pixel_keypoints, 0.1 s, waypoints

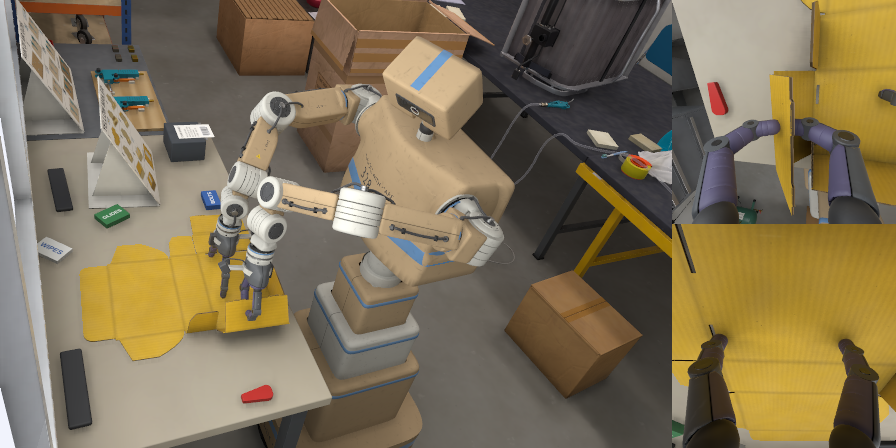R -310 127 1548, -29 76 58, 34 65 -68, 126, tips 0 -75 146, 0 74 146. L -207 208 1370, -25 89 39, -39 -46 80, 0, tips 0 5 130, 0 -11 130. Base. Camera 1942, 21 -75 -62

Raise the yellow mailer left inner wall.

R390526508377548506387604511t500515505i500475507 L419564504407625506410635502t500484486i500525482 B500500500
